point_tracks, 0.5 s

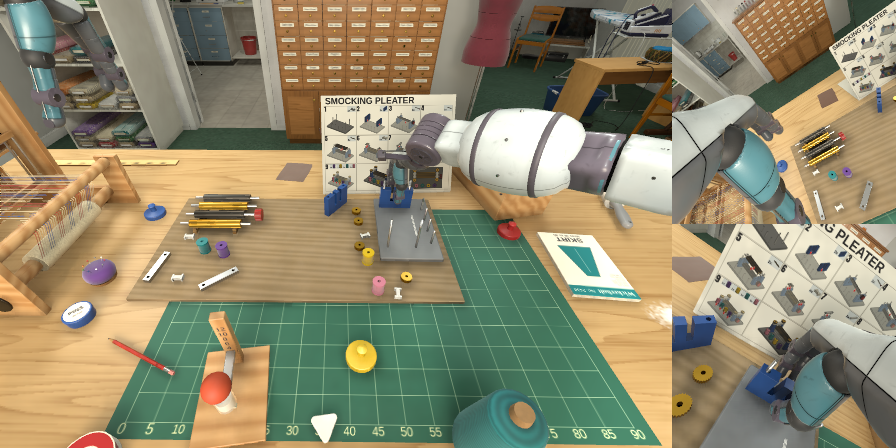R 174 -91 870, -1 73 68, 0 -68 73, 33, tips 21 32 153, 34 84 155, 9 85 154. L -360 -187 438, 0 75 66, 0 66 -75, 119, tips 21 13 152, 30 -130 154, 6 -130 154. Base. Head 0 41. Camera 584, 0 -75 -66
0: (402.5, 154.1, 0.788)
1: (397.1, 196.9, 0.850)
2: (394.4, 185.8, 0.889)
3: (0.021, 0.032, 0.153)
4: (0.034, 0.084, 0.155)
5: (0.009, 0.085, 0.154)
10: (30.8, -11.0, 0.358)
11: (52.5, 112.5, 0.385)
12: (112.5, 78.9, 0.490)
13: (0.021, 0.013, 0.152)
14: (0.030, -0.130, 0.154)
15: (0.006, -0.130, 0.154)
base: (0.000, 0.000, 0.000)
head: (0.000, 0.722)

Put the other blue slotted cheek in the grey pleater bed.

0: (399.4, 135.1, 0.755)
1: (395.2, 181.6, 0.814)
2: (390.8, 170.2, 0.856)
3: (0.021, 0.029, 0.154)
4: (0.034, 0.086, 0.155)
5: (0.009, 0.087, 0.155)
10: (30.9, -10.8, 0.358)
11: (52.6, 112.7, 0.385)
12: (112.7, 79.1, 0.490)
head: (0.000, 0.724)
